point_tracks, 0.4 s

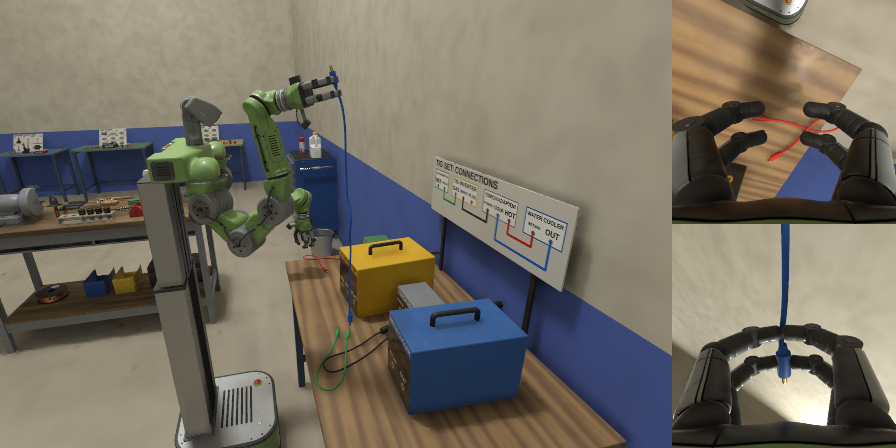R 8 -371 991, 93 -12 -36, 29 -37 88, 0, tips 18 -9 132, 18 5 131, -18 12 129, -18 -14 130. L -155 110 1838, 3 93 35, -54 -28 79, 37, tips 19 26 131, 18 -27 130, -18 -26 131, -18 26 131. Base. Camera 877, -2 -94 -35
0: (298.0, 95.4, 1.034)
1: (336.8, 84.6, 0.982)
2: (339.0, 84.3, 1.000)
3: (0.018, -0.009, 0.132)
4: (0.018, 0.005, 0.131)
5: (-0.018, 0.012, 0.129)
6: (-0.018, -0.014, 0.130)
10: (302.3, 222.6, 1.796)
11: (301.0, 243.4, 1.861)
12: (306.5, 247.2, 1.816)
13: (0.019, 0.026, 0.131)
14: (0.018, -0.027, 0.130)
15: (-0.018, -0.026, 0.131)
16: (-0.018, 0.026, 0.131)
base: (0.000, 0.000, 0.000)

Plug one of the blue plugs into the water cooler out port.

0: (297.7, 95.3, 1.033)
1: (336.5, 84.5, 0.981)
2: (338.7, 84.2, 0.999)
3: (0.018, 0.012, 0.114)
4: (0.018, -0.025, 0.103)
5: (-0.018, -0.015, 0.108)
6: (-0.018, 0.016, 0.108)
10: (302.3, 222.6, 1.795)
11: (301.0, 243.4, 1.860)
12: (306.4, 247.2, 1.816)
13: (0.019, 0.027, 0.131)
14: (0.018, -0.027, 0.131)
15: (-0.018, -0.027, 0.131)
base: (0.000, -0.011, 0.000)
